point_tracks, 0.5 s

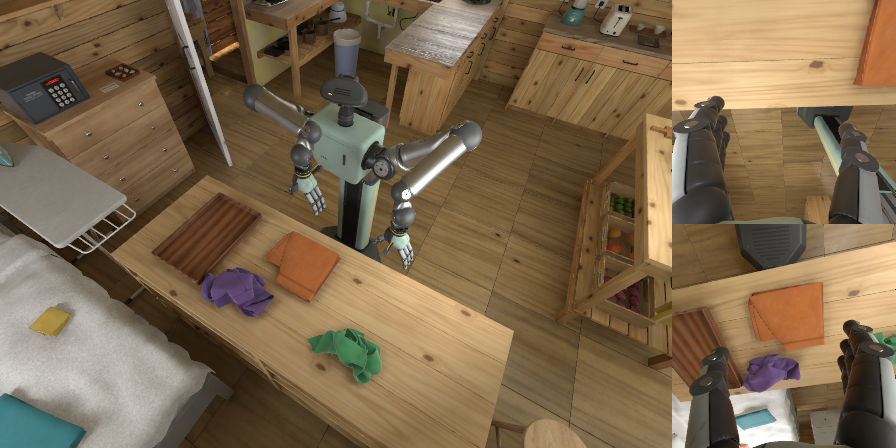R -121 -93 1241, -2 60 80, 80 49 -35, 126, tips 0 -75 145, 23 74 147, 0 74 147, -23 74 147. L 217 111 1222, -2 60 80, -80 -49 35, 126, tips 0 76 145, 23 -74 147, 0 -74 147, -23 -74 147. Base. Camera 1312, 2 -60 -80
0: (302.7, 177.9, 1.145)
1: (290.7, 191.1, 1.267)
2: (318.9, 208.3, 1.216)
3: (0.000, -0.075, 0.145)
4: (0.023, 0.074, 0.147)
5: (0.000, 0.074, 0.147)
6: (-0.023, 0.074, 0.147)
10: (396.1, 233.8, 1.126)
11: (374.9, 241.8, 1.247)
12: (407.1, 261.4, 1.196)
13: (0.000, 0.076, 0.145)
14: (0.023, -0.074, 0.147)
15: (0.000, -0.074, 0.147)
16: (-0.023, -0.074, 0.147)
base: (0.000, 0.000, 0.000)

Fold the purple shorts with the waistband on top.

0: (302.8, 178.0, 1.145)
1: (290.8, 191.2, 1.267)
2: (319.0, 208.4, 1.216)
10: (396.3, 233.9, 1.126)
11: (375.0, 241.9, 1.247)
12: (407.2, 261.5, 1.196)
base: (0.002, 0.023, 0.008)
